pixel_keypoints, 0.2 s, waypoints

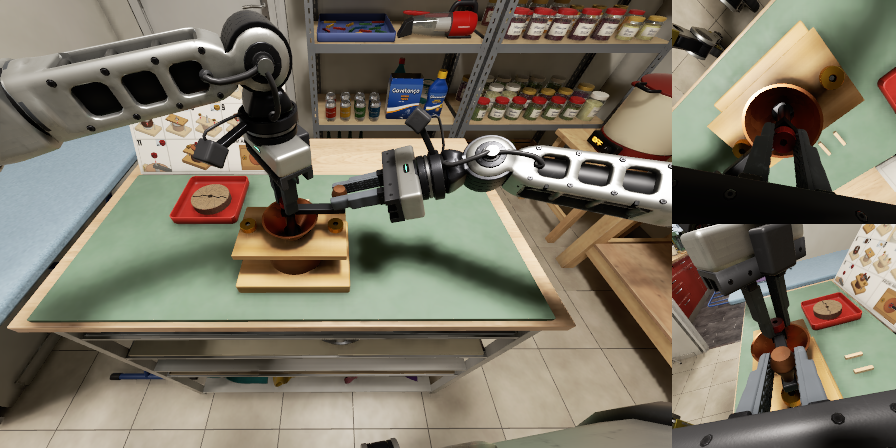R 7 -46 417, -94 16 31, 7 -77 64, 23. L -80 -37 424, 0 65 76, -58 -61 53, 21. Base. Head -8 49. Camera 474, 0 -65 -76

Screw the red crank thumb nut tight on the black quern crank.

R580432500502467507504445492 L436363500444457492455472508 E500500
